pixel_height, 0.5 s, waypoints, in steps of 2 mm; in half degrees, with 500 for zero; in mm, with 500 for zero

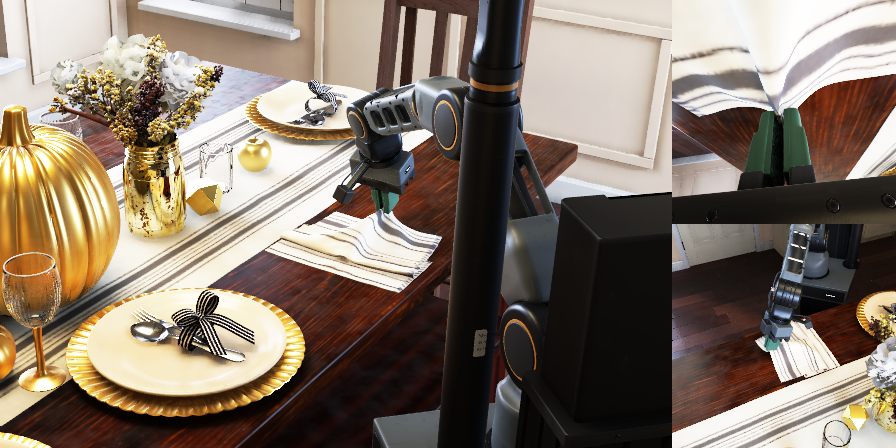R 108 804 1746, 16 94 31, -86 -2 50, 5. Camera 1620, 1 44 90, 100 -3 0

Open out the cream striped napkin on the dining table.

R415178408525496489498
